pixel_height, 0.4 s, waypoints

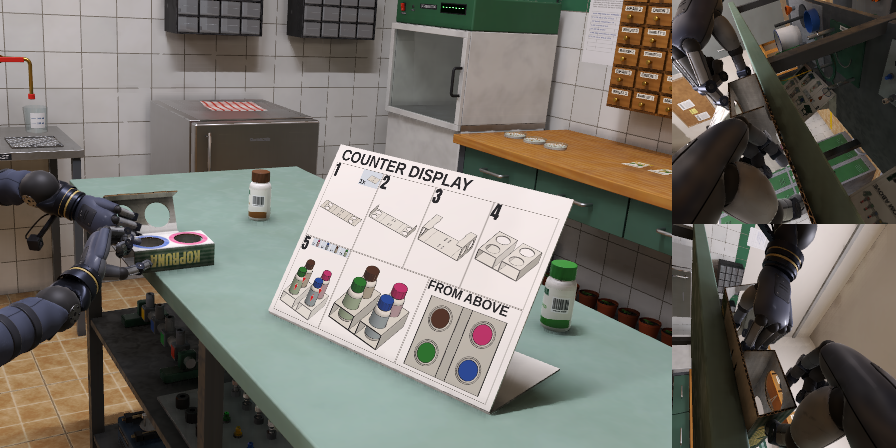R -323 475 1331, 71 13 69, -48 -62 62, 21, tips 13 22 124, 15 72 125, 6 43 74, -10 40 66, -21 39 59. L -349 499 1466, 80 40 45, -48 -2 88, 20, tips 15 -23 124, 15 -71 125, 6 -43 74, -10 -40 66, -22 -39 59. Base. Camera 510, 2 29 96, 100 -6 0

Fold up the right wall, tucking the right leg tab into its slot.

R140253034500500500485t505503500i500498500m500500499r500500500l500500499 L142243006500500502501t502500500i502500501m500500500r500500501l501500500 B500500500
